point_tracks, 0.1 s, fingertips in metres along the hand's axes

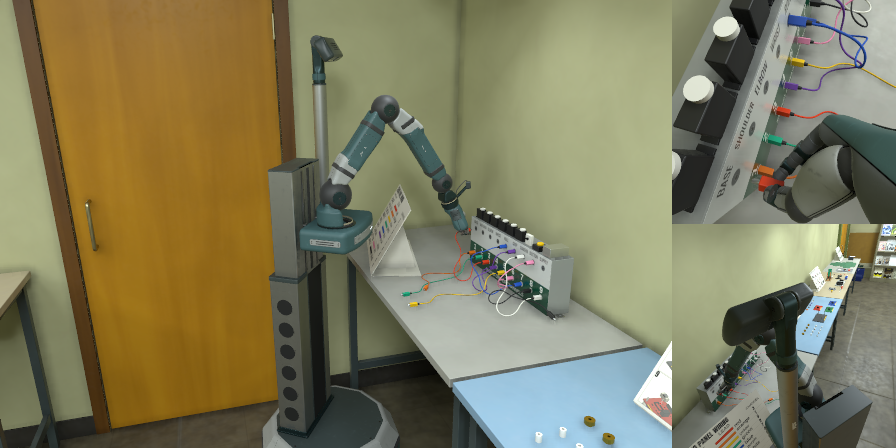R 507 22 2099, 41 39 82, 13 87 -48, 0, tips 16 36 123, 16 57 124, 7 45 62. Base. Camera 812, -3 -95 -30
0: (457.8, 216.3, 2.000)
1: (464.2, 226.5, 2.104)
2: (465.4, 230.9, 2.094)
3 thumb: (0.016, 0.036, 0.123)
4 index: (0.016, 0.057, 0.124)
5 middle: (0.007, 0.045, 0.062)
base: (0.000, 0.000, 0.000)

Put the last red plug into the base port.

0: (459.4, 216.1, 2.003)
1: (465.7, 226.2, 2.107)
2: (467.0, 230.7, 2.097)
3 thumb: (0.019, 0.066, 0.109)
4 index: (0.022, 0.029, 0.109)
